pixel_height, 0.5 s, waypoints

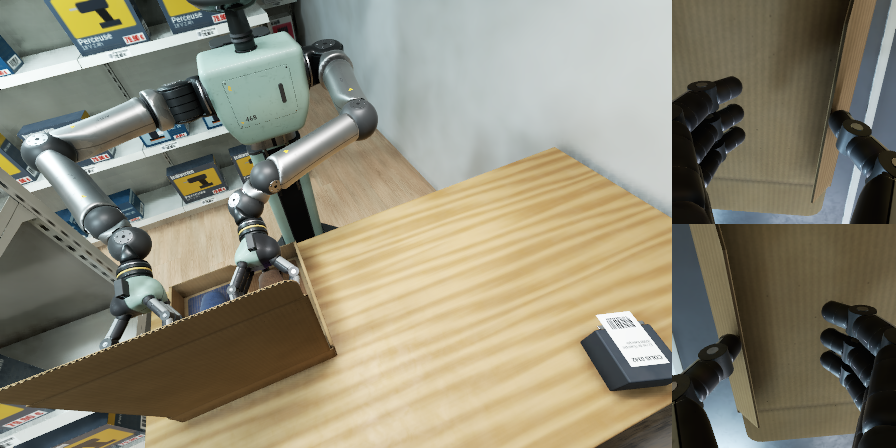R -398 505 176, 39 26 -89, 92 -1 40, 64, tips 0 -44 145, 23 37 146, 0 37 147, -23 38 147. L -184 504 256, 30 26 -92, 95 0 31, 69, tips 0 46 145, 23 -40 147, 0 -40 147, -23 -40 147. Base. Camera 805, -9 74 66, 99 12 0

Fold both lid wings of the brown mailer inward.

R150353300500500500483t500512499i500493500m500493500r500493500 L265307302500500500482t500487499i500506500m500506500r500506500 B500500500
